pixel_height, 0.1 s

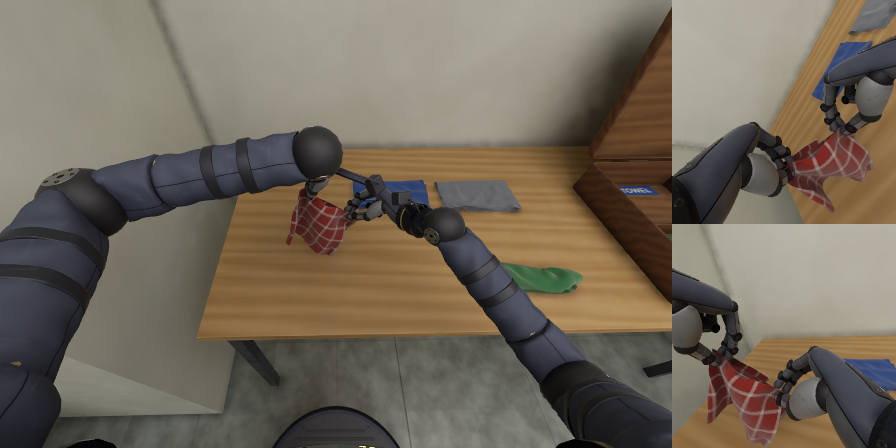R 36 478 436, -76 64 11, 2 -15 99, 0, tips 15 40 123, 23 55 125, 6 55 124, -10 43 56, -22 42 51. L -57 414 435, -33 94 9, -20 2 -98, 0, tips 16 -39 123, 24 -55 125, 6 -54 124, -11 -43 56, -22 -42 51. Base. Head 0 50. Camera 678, 0 77 64, 100 0 0

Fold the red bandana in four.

R354210200500500486500t501510497i499495498m499496498r500500500l501500500 L310195253500500486500t501489496i498506498m500504498r500500500l501501501 B500500500 E500501
